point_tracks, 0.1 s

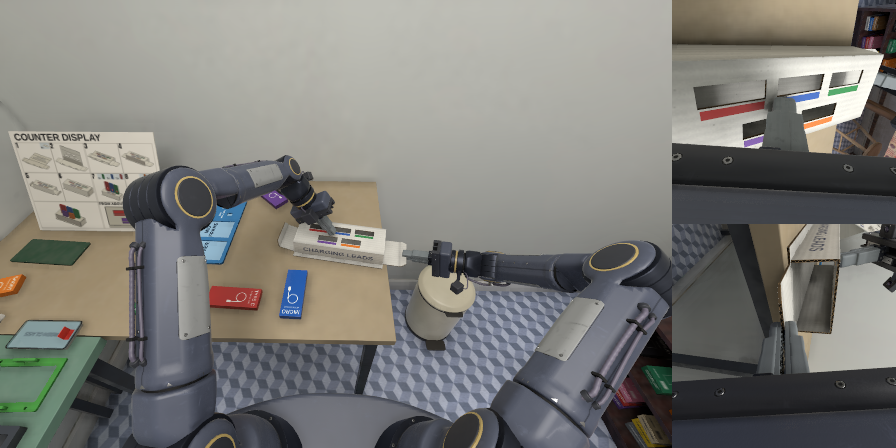R 209 91 813, -90 -9 42, -25 -69 -68, 2. L -14 18 801, 52 64 56, 84 -26 -48, 0. Base. Head 2 47. Camera 1467, 0 -68 -73
0: (449.6, 260.0, 0.762)
1: (406.0, 256.1, 0.820)
2: (405.5, 251.6, 0.805)
10: (306.3, 200.7, 0.733)
11: (333.0, 228.3, 0.796)
12: (327.3, 230.0, 0.806)
base: (0.000, 0.000, 0.000)
head: (0.030, 0.822)

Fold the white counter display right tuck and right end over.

0: (449.2, 255.1, 0.747)
1: (406.4, 255.3, 0.817)
2: (404.8, 251.2, 0.804)
10: (306.6, 201.8, 0.736)
11: (333.1, 229.3, 0.799)
12: (327.4, 231.0, 0.808)
